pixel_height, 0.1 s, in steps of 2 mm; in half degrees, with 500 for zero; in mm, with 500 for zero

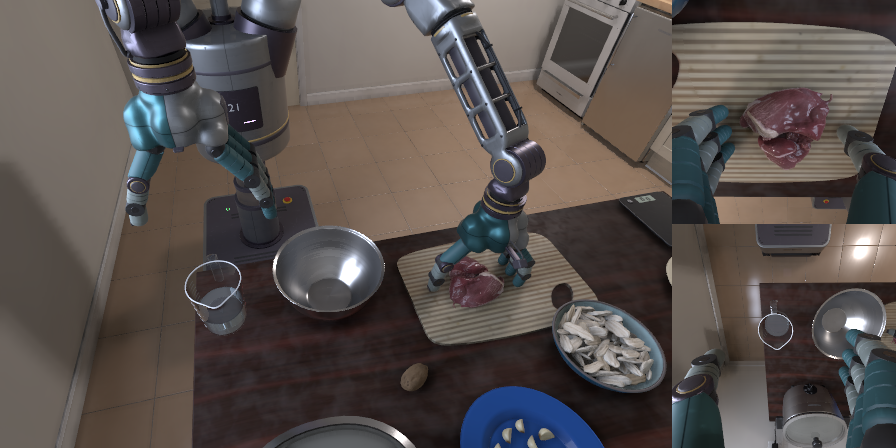R -246 485 553, 0 100 0, 97 0 23, 202, tips 0 -119 232, 37 116 235, 0 116 235, -37 116 235. L 351 800 633, 0 100 0, -97 0 -23, 185, tips 0 109 232, 37 -105 234, 0 -105 234, -37 -105 234. Camera 1597, 0 70 72, 100 0 0

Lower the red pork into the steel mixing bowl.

R204203556500500500500 L474275398500500500498t500497500i500502500m500502500r500502500
